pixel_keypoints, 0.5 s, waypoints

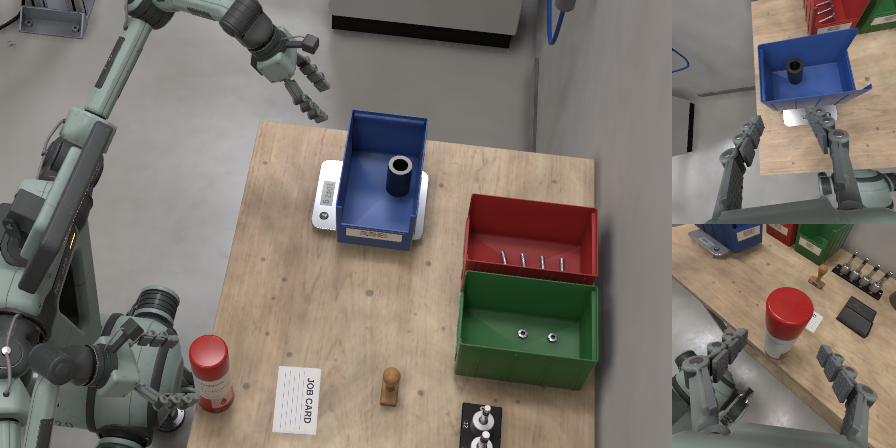R -253 240 1762, 68 14 72, 38 77 -51, 100. L -31 -231 1984, 53 49 69, -5 83 -56, 64. Camera 1747, 2 -56 -83

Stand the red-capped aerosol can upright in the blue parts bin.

R323715531369674529392764530 L446254500
